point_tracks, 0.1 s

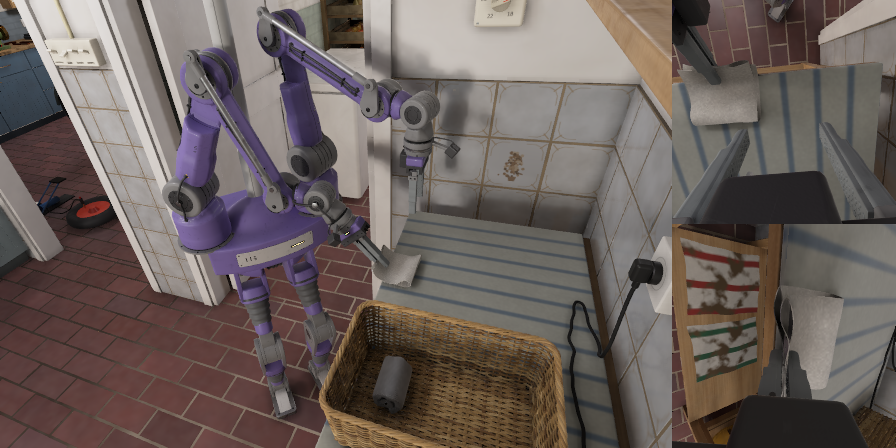R 122 102 1040, 68 70 20, 64 -43 -64, 4. L 205 -61 1023, 8 81 58, 36 -57 74, 71. Camera 715, -8 -81 -58
0: (350.9, 229.9, 1.015)
1: (378.5, 263.7, 1.047)
2: (385.1, 260.4, 1.032)
10: (416.9, 157.2, 0.953)
11: (418.7, 190.5, 1.056)
12: (411.0, 209.0, 0.990)

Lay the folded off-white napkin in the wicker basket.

0: (351.1, 229.4, 1.014)
1: (379.0, 263.2, 1.046)
2: (384.7, 260.3, 1.032)
10: (417.0, 157.2, 0.953)
11: (418.7, 190.5, 1.056)
12: (411.1, 209.0, 0.990)
